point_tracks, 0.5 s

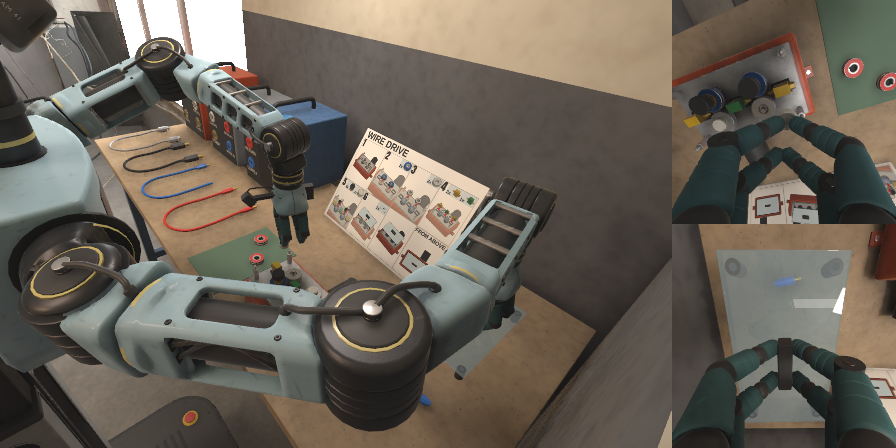R 232 156 591, -6 81 59, -64 -48 60, 7, tips 19 -11 130, 19 13 131, -19 12 131, -19 -11 130. L -95 29 746, -2 81 58, -35 -56 76, 3, tips 18 12 129, 19 -7 129, -19 -7 131, -19 4 130. Base. Camera 1456, 6 -81 -58
0: (494.3, 262.2, 0.521)
1: (478.4, 319.4, 0.583)
2: (464.5, 309.3, 0.599)
3: (0.019, -0.011, 0.130)
4: (0.019, 0.013, 0.131)
5: (-0.019, 0.012, 0.131)
6: (-0.019, -0.011, 0.130)
10: (287.8, 188.1, 0.676)
11: (289.6, 233.5, 0.755)
12: (292.3, 239.7, 0.738)
13: (0.018, 0.012, 0.129)
14: (0.019, -0.007, 0.129)
15: (-0.019, -0.007, 0.131)
16: (-0.019, 0.004, 0.130)
base: (0.000, 0.000, 0.000)

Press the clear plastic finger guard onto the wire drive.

0: (494.4, 262.1, 0.521)
1: (476.6, 318.0, 0.585)
2: (466.3, 310.5, 0.597)
3: (0.019, 0.015, 0.115)
4: (0.019, -0.026, 0.102)
5: (-0.019, -0.024, 0.105)
6: (-0.019, 0.022, 0.108)
10: (298.5, 210.6, 0.673)
11: (299.2, 254.6, 0.750)
12: (301.8, 260.5, 0.735)
13: (0.018, 0.007, 0.127)
14: (0.019, 0.002, 0.125)
15: (-0.019, 0.006, 0.125)
16: (-0.019, -0.009, 0.123)
